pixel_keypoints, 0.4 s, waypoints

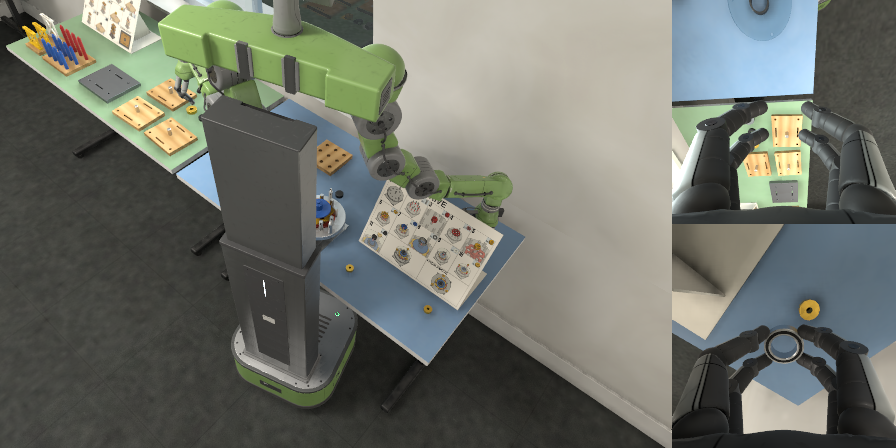R 505 36 1794, -3 62 78, -5 -78 62, 29, tips 19 -23 146, 18 23 146, -18 22 146, -18 -22 146. L -489 -448 1763, -4 62 78, -71 54 -46, 37, tips 18 26 147, 18 -26 147, -18 -26 146, -18 26 146. Base. Camera 1462, 4 -62 -78

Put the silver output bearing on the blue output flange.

R628446509621485511619475506t500509497i500485495m500486496r500515495 L353263500352313499367301502i500500500m500500500r500499500 B500500500
